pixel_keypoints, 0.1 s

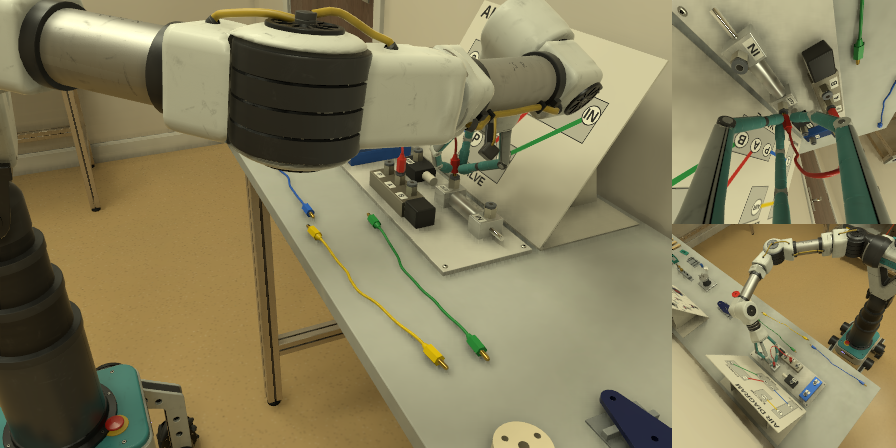R 194 -92 942, -7 42 90, -77 -60 21, 10, tips 0 -7 197, 12 10 199, -12 -1 198. Base. Camera 494, 0 -85 -52

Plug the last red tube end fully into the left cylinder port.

R642342503635419501605402501t500488502i507503500m490513501 B500500500
